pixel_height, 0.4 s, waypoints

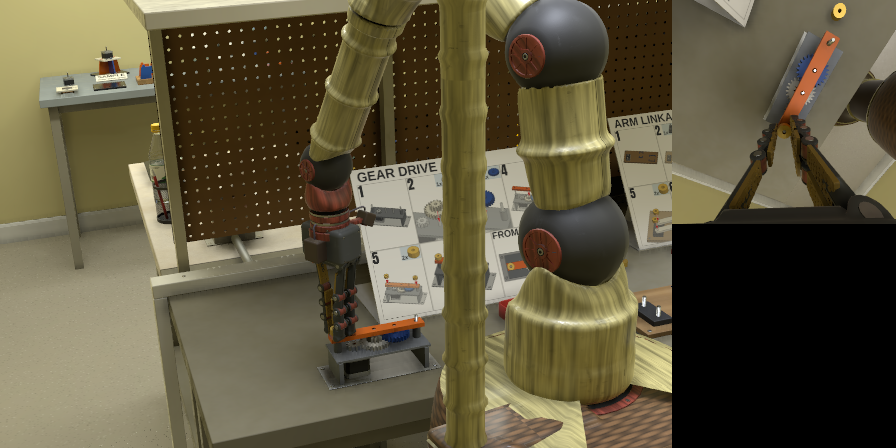R -35 685 1349, 1 100 0, 71 -1 -70, 20. Base. Camera 783, -2 35 94, 100 5 0

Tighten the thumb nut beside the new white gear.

R336323099501611499490 B500500500
